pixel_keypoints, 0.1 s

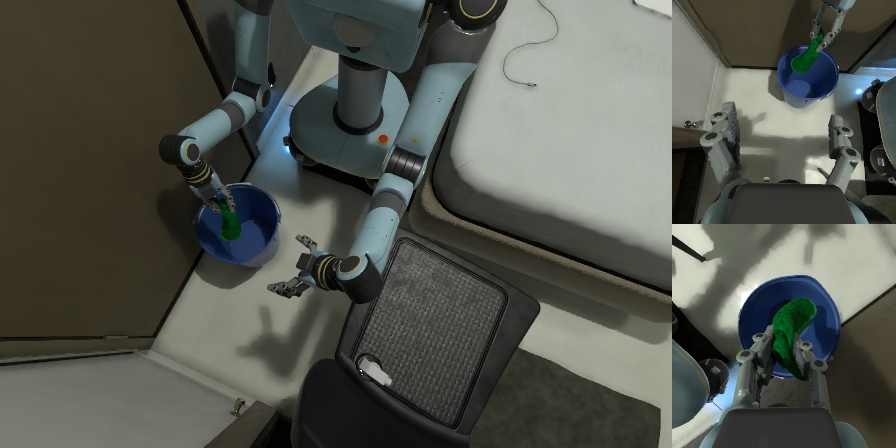R -319 -45 907, 16 53 83, -87 48 -14, 13. L -111 90 715, -66 -2 75, 37 -88 31, 104. Camera 1263, 1 -33 -94

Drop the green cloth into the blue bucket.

R375438553395471550387477551 L483567500462521500439595500
